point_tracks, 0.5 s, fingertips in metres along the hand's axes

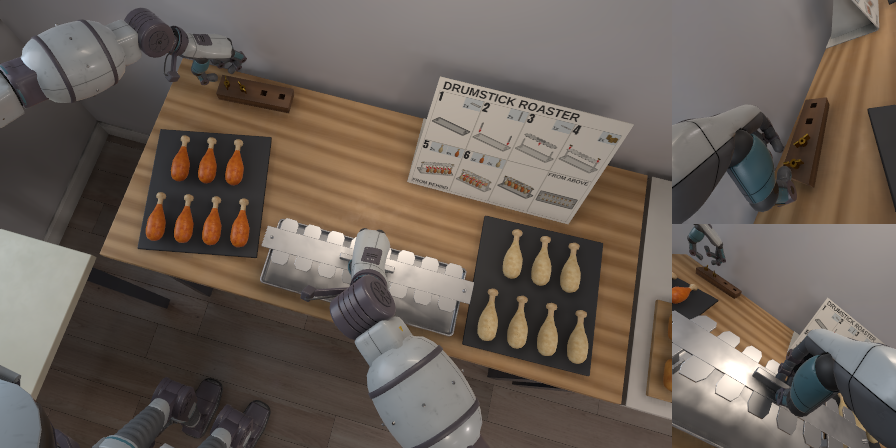R 65 81 1058, 5 26 96, 27 -93 24, 6, tips 21 45 152, 33 71 154, 10 71 154. L -299 -393 1314, 0 28 96, -88 46 -13, 15, tips 24 -33 133, 26 -83 135, 9 -54 93. Base. Camera 1216, 0 -28 -96
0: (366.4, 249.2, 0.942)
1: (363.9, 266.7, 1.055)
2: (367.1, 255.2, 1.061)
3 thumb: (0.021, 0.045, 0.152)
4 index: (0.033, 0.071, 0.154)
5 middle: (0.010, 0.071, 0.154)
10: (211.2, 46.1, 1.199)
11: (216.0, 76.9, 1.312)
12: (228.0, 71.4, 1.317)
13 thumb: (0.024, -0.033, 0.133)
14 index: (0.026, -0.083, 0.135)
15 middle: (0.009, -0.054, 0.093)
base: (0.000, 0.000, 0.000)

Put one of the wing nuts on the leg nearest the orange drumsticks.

0: (366.4, 250.6, 0.955)
1: (364.3, 266.8, 1.068)
2: (366.7, 258.0, 1.073)
3 thumb: (0.024, 0.068, 0.143)
4 index: (0.031, 0.060, 0.150)
5 middle: (0.008, 0.058, 0.148)
10: (215.6, 52.8, 1.217)
11: (220.0, 83.0, 1.330)
12: (231.8, 77.5, 1.335)
13 thumb: (0.024, -0.034, 0.133)
14 index: (0.026, -0.083, 0.136)
